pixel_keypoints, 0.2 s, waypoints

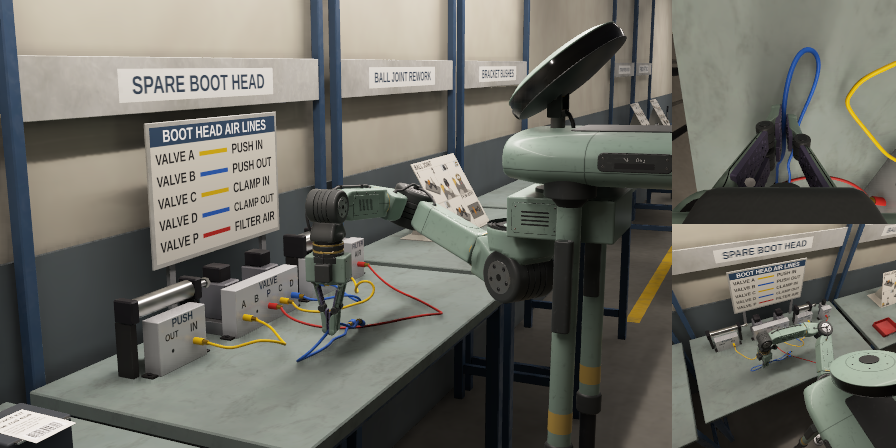R -12 206 1703, 2 98 18, -96 -3 28, 5. Base. Camera 576, -2 -98 -18

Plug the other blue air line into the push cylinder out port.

R490573474496660476488660474
